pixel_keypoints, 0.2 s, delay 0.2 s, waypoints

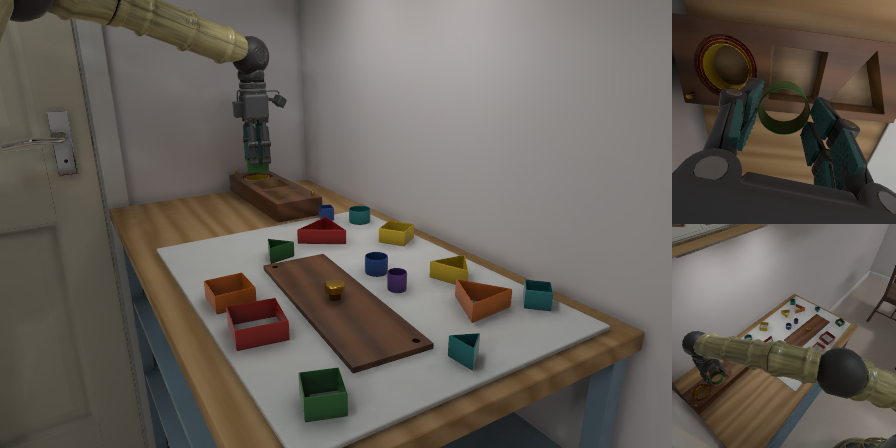R -193 -169 1249, 2 95 32, 33 29 -90, 53. Base. Camera 358, -2 -95 -32

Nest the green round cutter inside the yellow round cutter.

R417323559417390554422397562 B500500500
